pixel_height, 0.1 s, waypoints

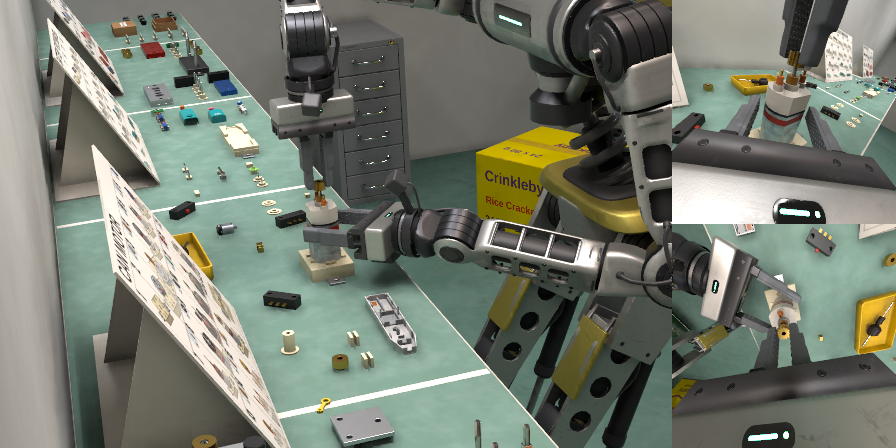R -64 500 1435, 0 100 0, -96 0 -27, 16. L -62 573 1435, -90 3 44, 44 0 90, 64. Base. Camera 642, -3 37 93, 100 8 0

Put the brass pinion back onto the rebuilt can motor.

R318182136499499500484 L323224070500500500500
